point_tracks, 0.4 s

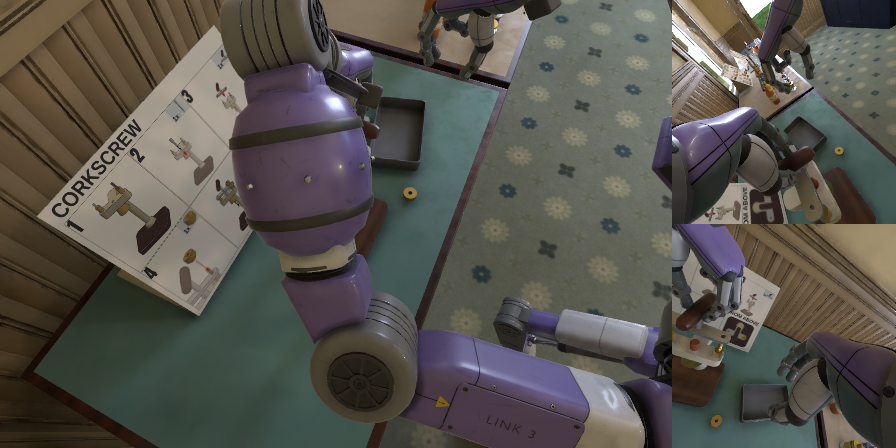R 161 -230 559, 3 47 88, -76 -56 33, 39, tips 15 20 124, 24 74 125, 7 74 125, -10 40 66. L 17 -138 525, 3 47 88, -42 80 -42, 16, tips 15 -32 124, 23 -63 125, 5 -63 125, -10 -43 56. Camera 702, -3 -47 -88
0: (471.4, -25.9, 0.453)
1: (466.4, 70.0, 0.549)
2: (430.8, 52.2, 0.569)
3: (0.015, 0.020, 0.124)
4: (0.024, 0.074, 0.125)
5: (0.007, 0.074, 0.125)
6: (-0.010, 0.040, 0.066)
10: (347.8, 40.6, 0.419)
11: (342.4, 129.4, 0.517)
12: (353.5, 110.5, 0.532)
13: (0.015, -0.032, 0.124)
14: (0.023, -0.063, 0.125)
15: (0.005, -0.063, 0.125)
16: (-0.010, -0.043, 0.056)

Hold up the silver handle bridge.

0: (471.3, -26.0, 0.453)
1: (466.2, 69.9, 0.549)
2: (430.7, 52.1, 0.568)
4: (0.024, 0.073, 0.125)
5: (0.006, 0.074, 0.125)
6: (-0.010, 0.041, 0.066)
10: (346.8, 35.2, 0.409)
11: (343.7, 122.8, 0.510)
12: (350.5, 111.3, 0.519)
13: (0.018, -0.062, 0.110)
14: (0.021, -0.045, 0.118)
15: (0.005, -0.049, 0.118)
